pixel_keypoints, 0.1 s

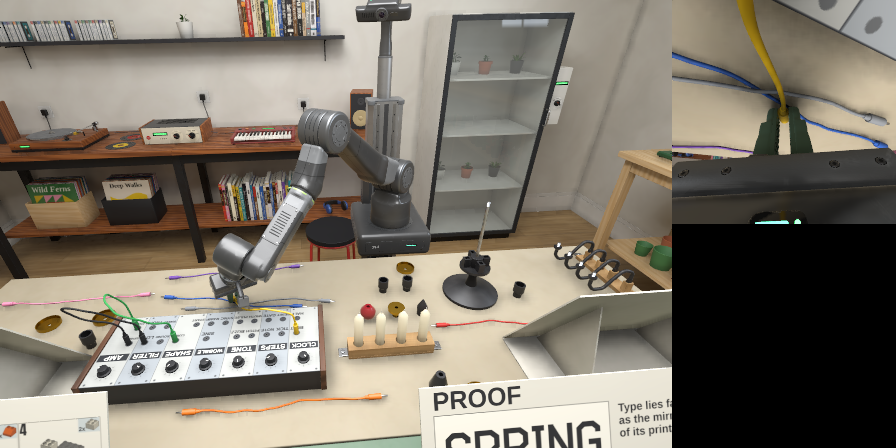R -285 203 971, -22 60 77, -85 27 -46, 10. Base. Camera 668, -2 -87 -49

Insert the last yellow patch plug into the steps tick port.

R398571494402602491394606496 B500500500
